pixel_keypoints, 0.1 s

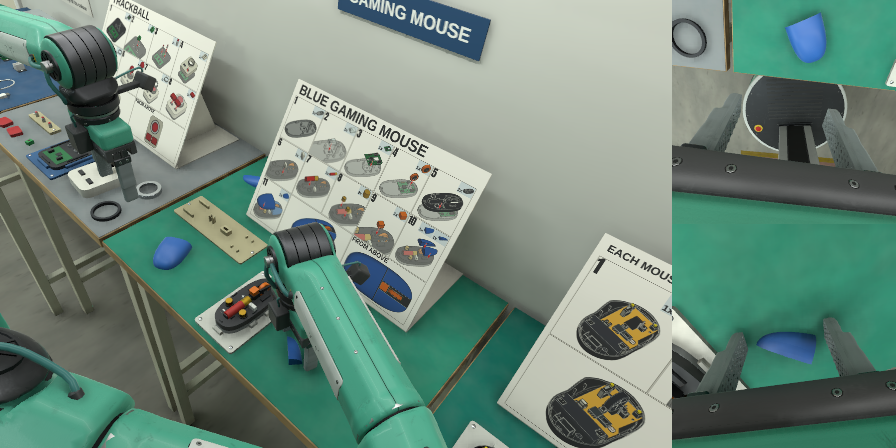R -60 193 770, -7 74 67, 49 61 -63, 72. L -360 -72 781, -7 74 67, 71 51 -49, 77. Camera 1478, 7 -74 -67

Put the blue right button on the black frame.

R463607500450647497473708502 L263337500297455500268414500
